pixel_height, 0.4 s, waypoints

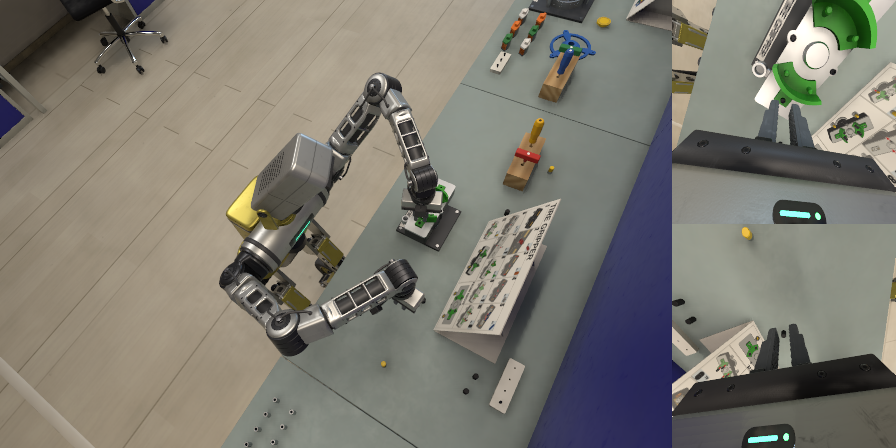R 27 1139 352, 0 100 0, -78 0 63, 16. L 105 1161 626, 0 100 0, 98 0 -20, 16. Base. Camera 1316, -12 88 47, 99 13 0

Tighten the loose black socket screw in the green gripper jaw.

R400302177 L419218143500500500500 B500500500
